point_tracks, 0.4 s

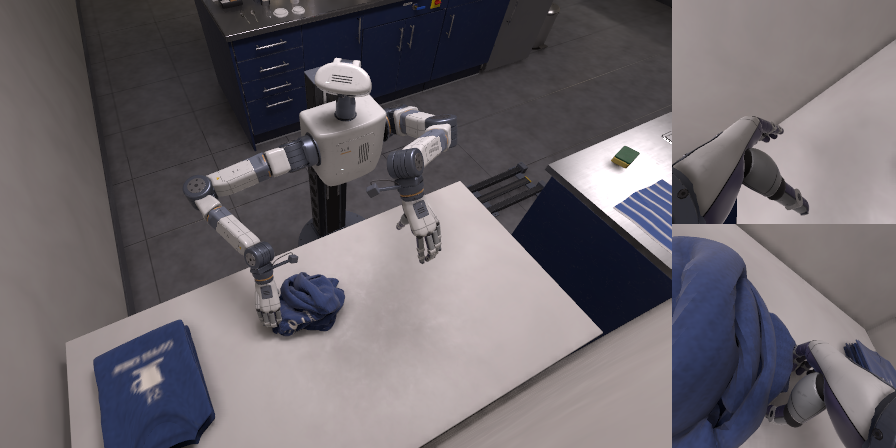R -200 291 1219, 0 59 81, 21 79 -58, 63, tips 15 8 125, 21 86 125, 4 86 125, -12 87 122, -28 88 109. L 203 49 976, 0 59 81, -46 -72 52, 96, tips 15 12 123, 21 -106 124, 4 -106 125, -13 -107 122, -28 -104 102. Base. Camera 1183, 0 -59 -81
0: (270.3, 294.2, 1.122)
1: (274.0, 298.5, 1.243)
2: (276.8, 321.3, 1.195)
3: (0.015, 0.008, 0.125)
4: (0.021, 0.086, 0.125)
5: (0.004, 0.086, 0.125)
6: (-0.012, 0.087, 0.122)
7: (-0.028, 0.088, 0.109)
10: (418.6, 214.3, 0.879)
11: (398.5, 225.7, 1.006)
12: (423.0, 257.8, 0.946)
13: (0.015, 0.012, 0.123)
14: (0.021, -0.106, 0.124)
15: (0.004, -0.106, 0.125)
16: (-0.013, -0.107, 0.122)
17: (-0.028, -0.104, 0.102)
base: (0.000, 0.000, 0.000)

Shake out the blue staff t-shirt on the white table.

0: (270.6, 296.1, 1.131)
1: (274.3, 300.1, 1.252)
2: (277.1, 322.7, 1.205)
4: (0.021, 0.085, 0.125)
5: (0.004, 0.085, 0.125)
6: (-0.012, 0.086, 0.122)
7: (-0.028, 0.089, 0.109)
10: (418.5, 214.4, 0.879)
11: (398.4, 225.8, 1.006)
12: (422.9, 258.0, 0.946)
